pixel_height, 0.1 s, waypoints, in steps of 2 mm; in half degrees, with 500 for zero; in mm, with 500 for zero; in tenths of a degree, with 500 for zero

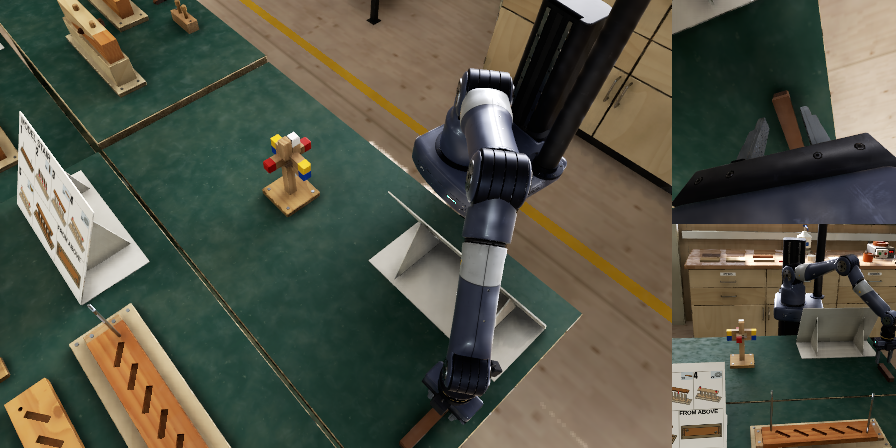R 222 1068 260, 0 100 0, 66 1 -75, 48. Base. Camera 1902, 0 83 56, 100 0 0

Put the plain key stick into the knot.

R443405416499500500500 B500500500
